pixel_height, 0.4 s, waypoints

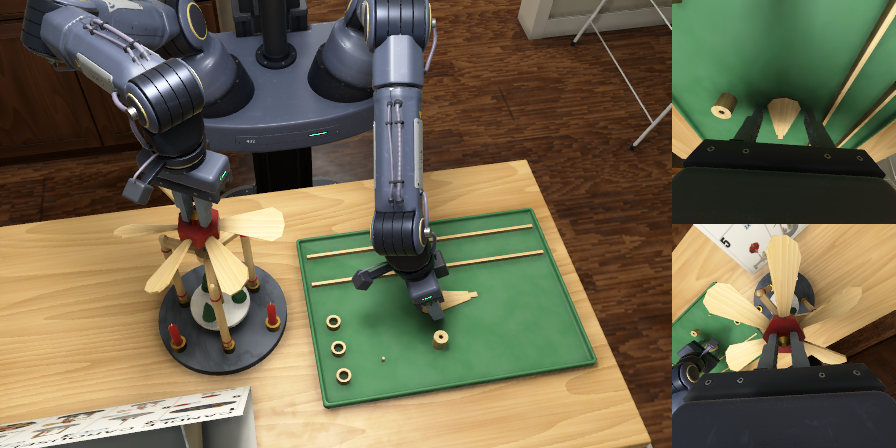R -191 785 599, 1 100 0, -93 1 35, 17. L 172 1052 625, 33 94 7, -21 0 98, 60. Base. Camera 1082, 0 80 60, 100 -1 0

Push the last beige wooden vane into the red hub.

R195213296500500500483 L431298021
